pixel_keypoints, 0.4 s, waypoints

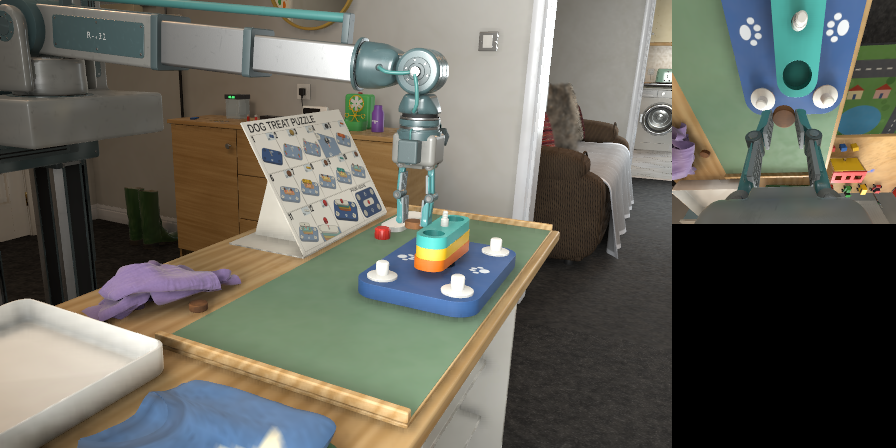R 129 -15 960, -2 96 27, 87 15 -46, 28. Camera 389, 1 -96 -27

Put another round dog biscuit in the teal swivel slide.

R603374532586477530611482533
